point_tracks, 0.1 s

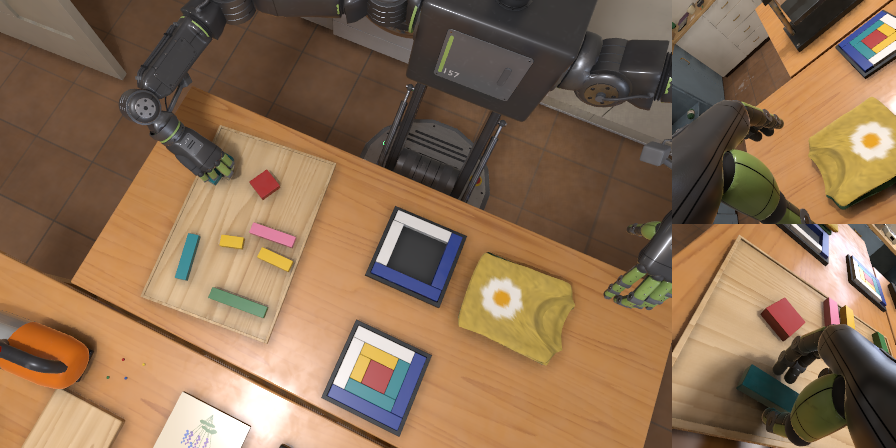R -274 -134 1056, 6 28 96, 85 49 -20, 34, tips 15 22 124, 24 71 125, 6 71 125, -10 40 66, -21 39 60. L 461 61 728, 1 26 97, 41 -88 24, 96, tips 15 12 123, 21 -106 124, 4 -106 125, -13 -107 122, -28 -104 102. Base. Camera 1014, -1 -26 -96
0: (199.1, 141.8, 0.941)
1: (207.6, 159.9, 1.061)
2: (226.1, 170.8, 1.051)
3: (0.015, 0.022, 0.124)
4: (0.024, 0.071, 0.125)
5: (0.006, 0.071, 0.125)
6: (-0.010, 0.040, 0.066)
7: (-0.021, 0.039, 0.060)
10: (676.9, 244.7, 0.613)
11: (632.5, 228.8, 0.742)
12: (613.4, 294.1, 0.715)
13: (0.015, 0.012, 0.123)
14: (0.021, -0.106, 0.124)
15: (0.004, -0.106, 0.125)
16: (-0.013, -0.107, 0.122)
17: (-0.028, -0.104, 0.102)
base: (0.000, 0.000, 0.000)

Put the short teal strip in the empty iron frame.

0: (199.5, 142.4, 0.945)
1: (207.8, 160.4, 1.065)
2: (226.2, 171.3, 1.055)
3: (0.014, 0.022, 0.124)
4: (0.024, 0.072, 0.125)
10: (677.0, 244.6, 0.613)
11: (632.5, 228.8, 0.742)
12: (613.5, 294.0, 0.715)
